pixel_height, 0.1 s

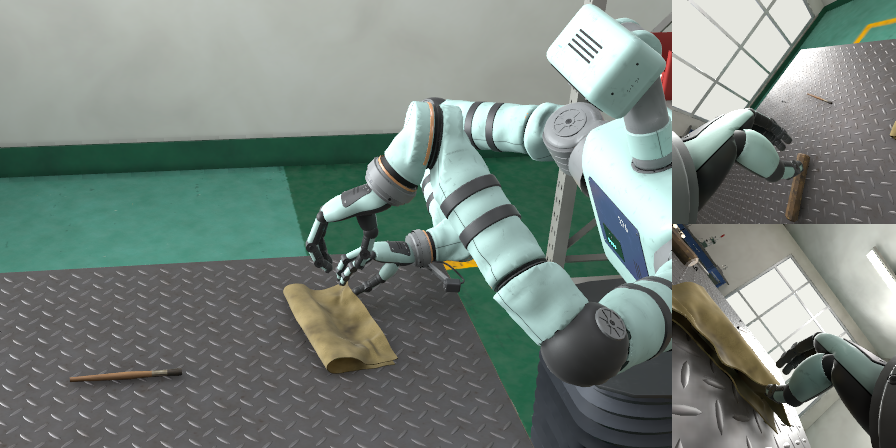R 51 869 1401, -70 71 -12, -66 -70 -28, 26, tips 13 20 104, 18 59 105, 3 58 105. L 27 620 1056, 0 100 0, 100 0 -2, 26, tips 13 -20 104, 18 -59 105, 3 -58 106. Camera 913, 1 47 88, 100 -3 0

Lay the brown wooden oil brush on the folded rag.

R352272066503498500499t500500500i500500499m500501500 L343259294500500500501t500500500i500499500
